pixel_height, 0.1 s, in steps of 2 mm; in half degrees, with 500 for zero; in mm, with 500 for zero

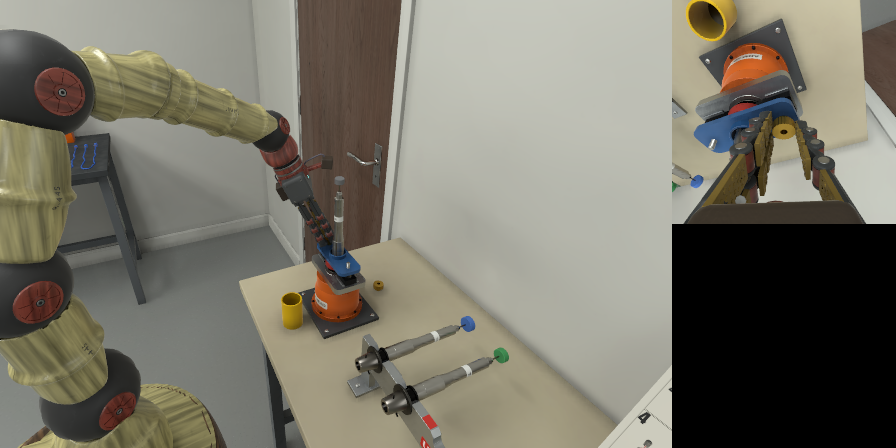R -19 490 785, 41 91 7, -12 -2 99, 26. Camera 1506, 1 51 86, 100 -2 0

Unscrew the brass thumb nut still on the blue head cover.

R325233508498465500491
